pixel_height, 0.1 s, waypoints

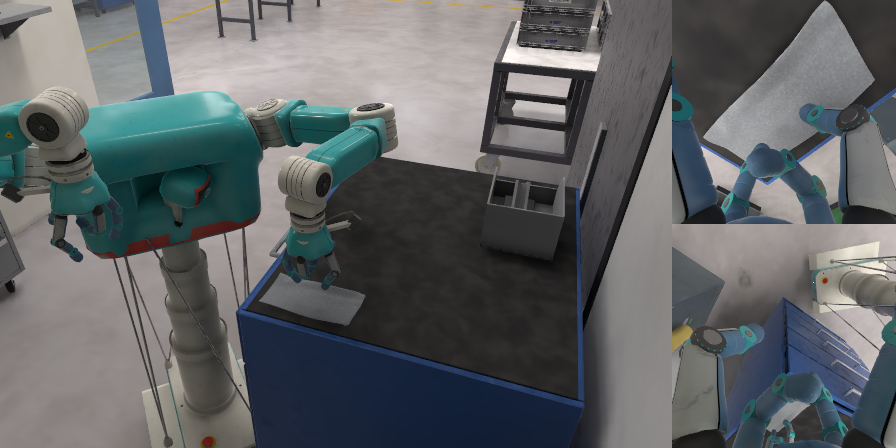R -386 486 676, -1 100 0, 51 1 86, 52, tips 0 -31 123, 97 0 107, 0 34 123, 17 0 79. L -49 624 750, 1 100 1, 93 -1 -37, 40, tips 0 27 123, 100 0 105, 0 -27 123, 18 0 80. Camera 673, 0 55 83, 100 0 0

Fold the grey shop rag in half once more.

R094243186500500500501i501500499m500500500r500500500 L310292019500499500499i500500500m500500500r500500500
